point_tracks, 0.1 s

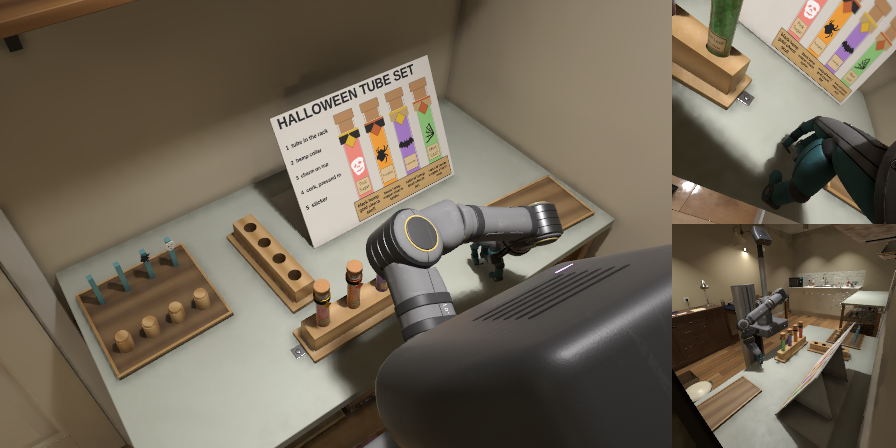R 308 97 1160, 1 81 58, -35 -54 76, 26, tips 13 16 90, 13 72 100, 5 37 58. Base. Camera 960, 0 -67 -74
0: (492.8, 222.9, 1.090)
1: (490.2, 277.0, 1.142)
2: (477.9, 263.4, 1.178)
3: (0.013, 0.016, 0.090)
4: (0.013, 0.072, 0.100)
5: (0.005, 0.037, 0.058)
base: (0.000, 0.000, 0.000)

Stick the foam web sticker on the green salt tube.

0: (492.0, 219.4, 1.096)
1: (488.2, 277.2, 1.133)
2: (478.6, 265.2, 1.173)
4: (0.013, 0.073, 0.100)
